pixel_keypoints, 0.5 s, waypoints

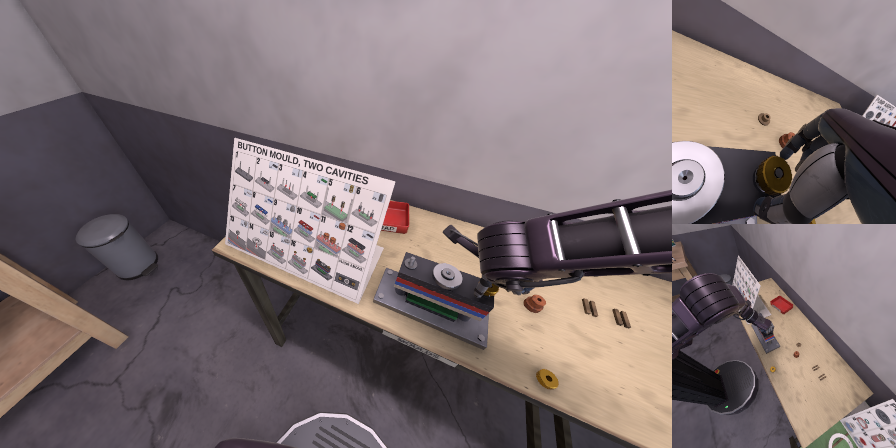R 288 116 460, 0 70 72, 88 -34 33, 27, tips 13 12 105, 13 66 105, 6 37 62, -9 34 55, -18 32 50. Base. Camera 564, 0 -69 -72

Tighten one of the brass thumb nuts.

R687531501653610480651574522t500499500i500500500m500500499r500500500l500500500 B500500500
